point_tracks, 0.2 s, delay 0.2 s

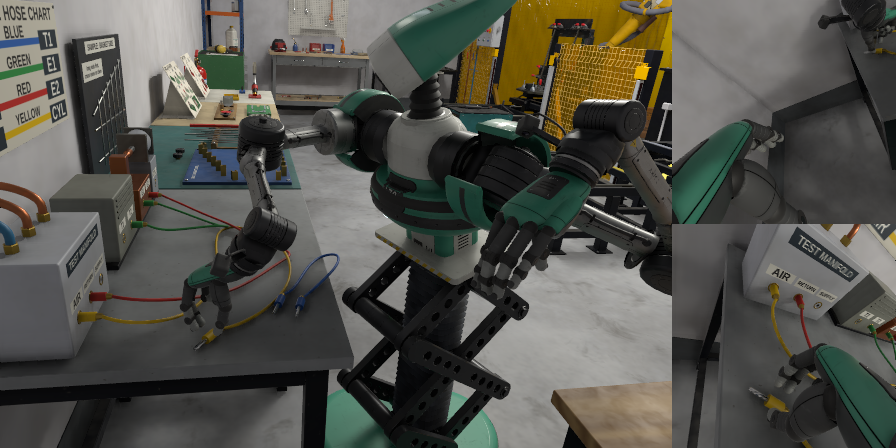R -219 171 843, -9 93 35, -92 -21 34, 26, tips 15 27 125, 24 67 126, 6 67 126, -10 40 66, -21 39 59. L 231 62 647, -5 93 38, 85 -16 51, 96, tips 15 12 123, 21 -106 124, 4 -106 125, -13 -107 122, -28 -104 102. Base. Camera 520, 5 -93 -38
0: (206.5, 259.7, 0.801)
1: (217.8, 327.5, 0.836)
2: (195.7, 319.9, 0.851)
3: (0.015, 0.027, 0.125)
4: (0.024, 0.067, 0.126)
5: (0.006, 0.067, 0.126)
6: (-0.010, 0.040, 0.066)
7: (-0.021, 0.039, 0.059)
10: (530.5, 182.6, 0.602)
11: (540.3, 261.7, 0.676)
12: (481.0, 280.0, 0.618)
13: (0.015, 0.012, 0.123)
14: (0.021, -0.106, 0.124)
15: (0.004, -0.106, 0.125)
16: (-0.013, -0.107, 0.122)
17: (-0.028, -0.104, 0.102)
base: (0.000, 0.000, 0.000)

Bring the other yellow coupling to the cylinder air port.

0: (207.2, 265.5, 0.806)
1: (218.3, 332.7, 0.840)
2: (196.4, 325.1, 0.855)
6: (-0.010, 0.041, 0.066)
10: (530.7, 182.7, 0.602)
11: (540.5, 261.7, 0.677)
12: (481.2, 280.0, 0.618)
